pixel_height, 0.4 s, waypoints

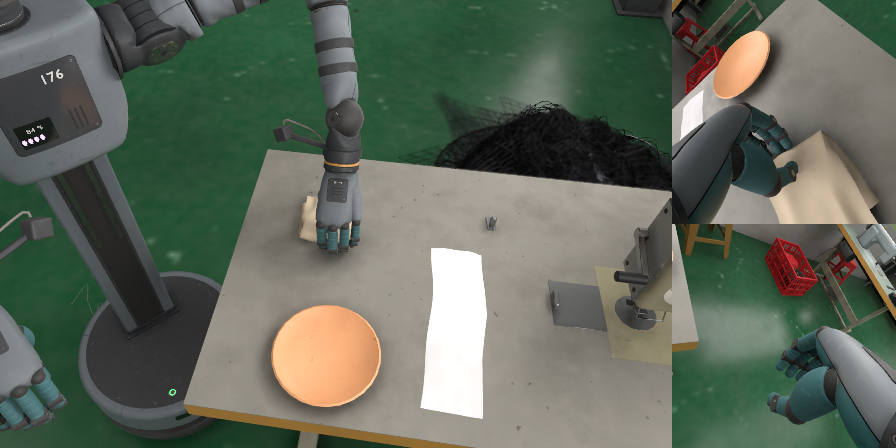R -352 639 259, 0 100 0, 60 0 -80, 28, tips 15 25 124, 21 68 125, 4 68 125, -12 68 122, -28 71 109. L -7 766 602, 1 100 10, 11 -10 99, 18, tips 16 -34 123, 21 -65 124, 4 -68 125, -13 -65 122, -27 -67 110. Camera 782, 0 77 63, 100 -1 0

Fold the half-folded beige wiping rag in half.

R046388143500500500501t500500500i500500500m501500500l500500500 L329231016501500500491t500495499i500505500m500504499r500504500l500504500
